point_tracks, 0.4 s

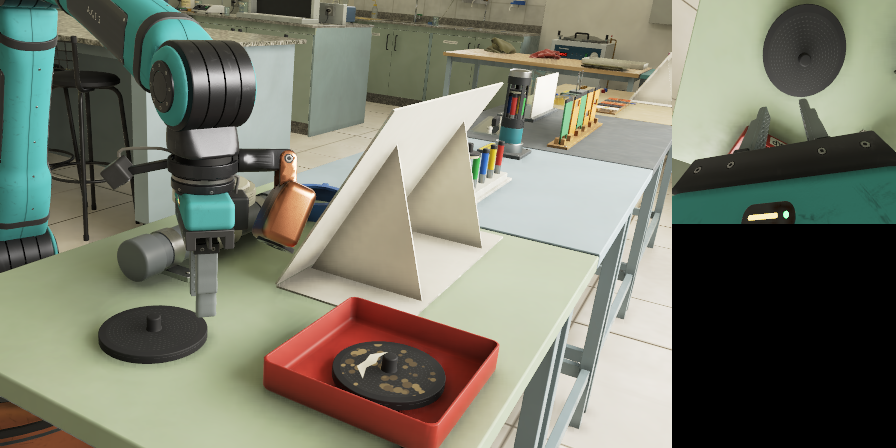R -144 76 719, -7 94 33, -31 -33 89, 42. Camera 386, 7 -94 -33
0: (202.1, 186.5, 0.680)
1: (205.6, 306.2, 0.692)
2: (198.1, 281.6, 0.747)

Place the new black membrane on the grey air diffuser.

0: (149.9, 180.7, 0.702)
1: (153.6, 296.6, 0.714)
2: (150.1, 273.4, 0.769)
